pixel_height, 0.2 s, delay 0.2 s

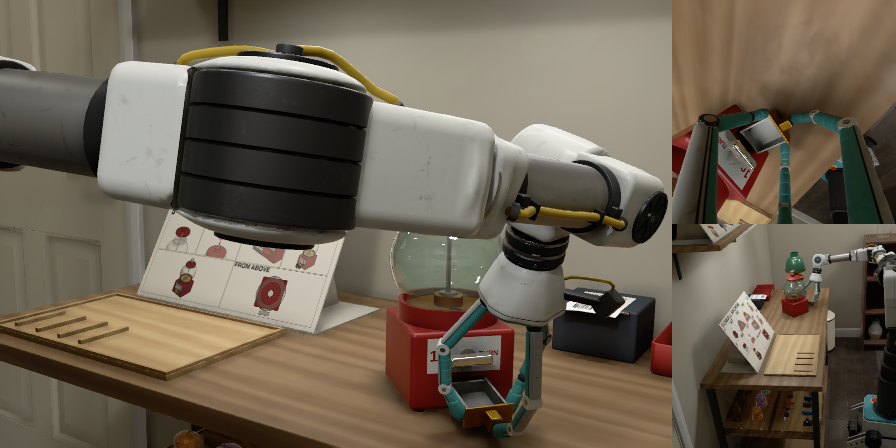R 172 335 798, -9 94 32, -72 16 -68, 43, tips 0 -31 199, 15 10 197, -28 18 200. Base. Camera 359, 0 15 99, 100 0 0

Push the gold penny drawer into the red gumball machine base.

R489415023502501500484t500512497i499500500m514484495 B500500500
